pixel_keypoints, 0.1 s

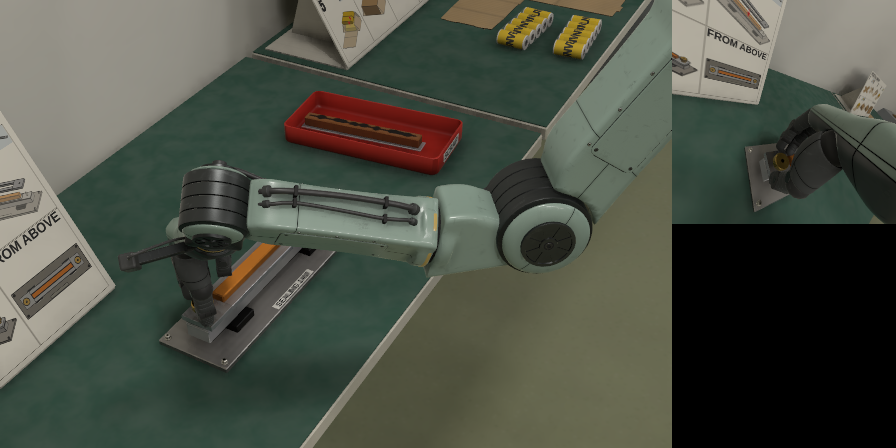R -171 96 1217, 4 79 61, -30 -57 76, 37, tips 20 29 148, 31 84 150, 8 87 150, -13 48 79. Camera 1737, -4 -79 -61

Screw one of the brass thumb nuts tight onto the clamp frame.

R354501503377633502356592502t500498500i500500500m500500501r500500501
